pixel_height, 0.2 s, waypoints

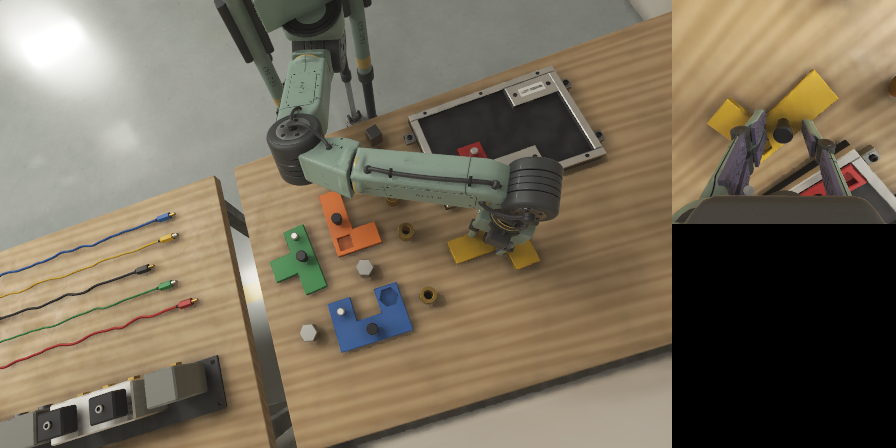R 183 734 186, 0 100 0, -90 0 44, 46. Base. Camera 769, -16 94 29, 99 16 0

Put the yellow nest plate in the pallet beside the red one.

R488236034500500500454 B500500500
